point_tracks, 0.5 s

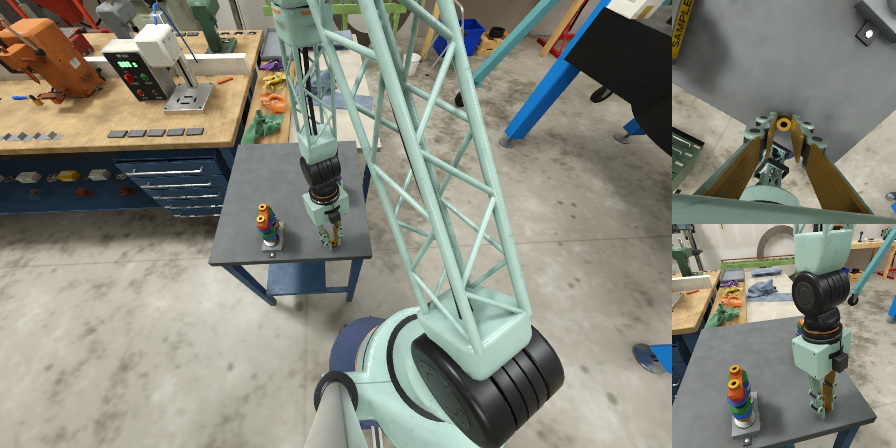R -13 65 851, 9 64 77, 87 -42 25, 25. Camera 793, 0 -51 -86
0: (328.3, 219.7, 0.759)
1: (326.5, 242.8, 0.845)
2: (336.8, 237.6, 0.857)

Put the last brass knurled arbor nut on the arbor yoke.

0: (328.0, 212.5, 0.739)
1: (329.1, 235.4, 0.829)
2: (333.9, 233.0, 0.834)
